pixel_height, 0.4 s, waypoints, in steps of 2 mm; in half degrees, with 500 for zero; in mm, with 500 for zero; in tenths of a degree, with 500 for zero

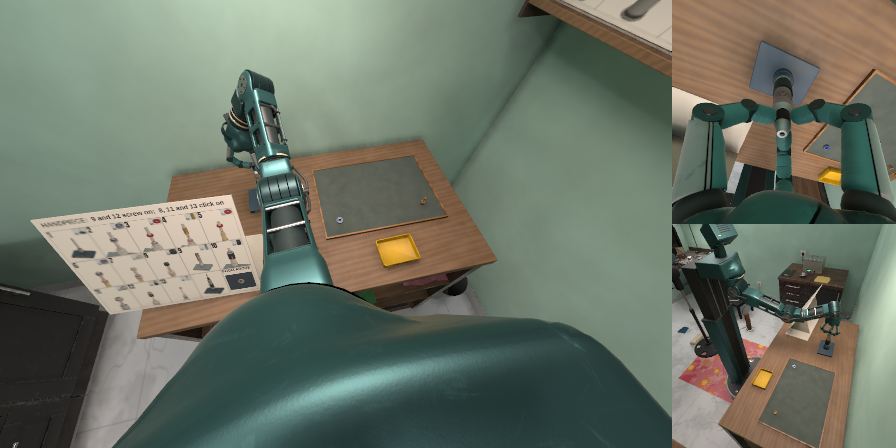R -251 511 515, 0 100 0, 99 0 12, 19, tips 0 -19 136, 15 9 136, -15 9 136. Base. Camera 1493, 0 86 52, 100 0 0

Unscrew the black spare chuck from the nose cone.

R255167491501601500503t500499500i501500500m499500500 B500500500
